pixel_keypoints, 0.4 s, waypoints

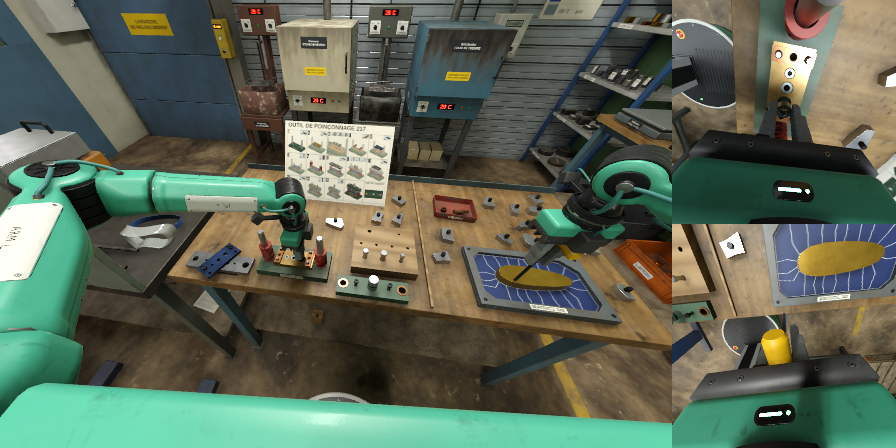R 429 73 475, 0 69 72, 100 5 -4, 19. L -108 83 668, 0 70 71, 14 -71 69, 20. Base. Head 3 46. Camera 611, 0 -70 -72

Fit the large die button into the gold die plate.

R744490500692549499707551500 L458499502464536492462544513 B500500500 E500500
